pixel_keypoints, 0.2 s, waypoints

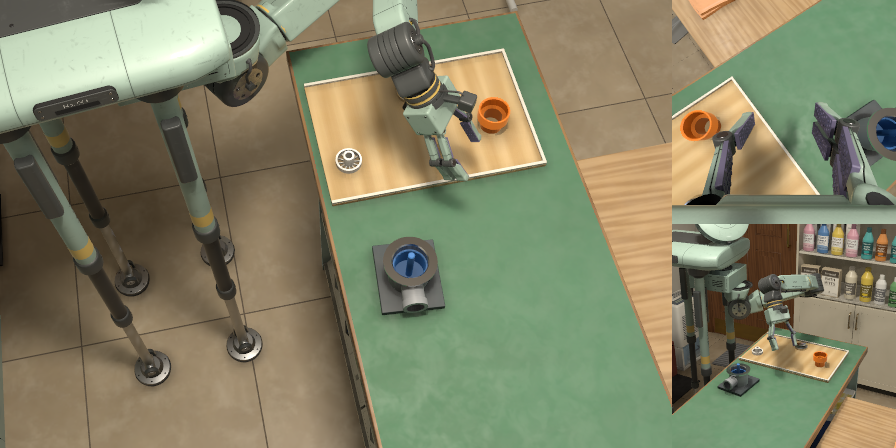R 218 -120 1506, 51 60 62, -44 80 -41, 74. Camera 1423, -1 -46 -89

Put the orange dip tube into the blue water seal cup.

R618275531653303534646368533
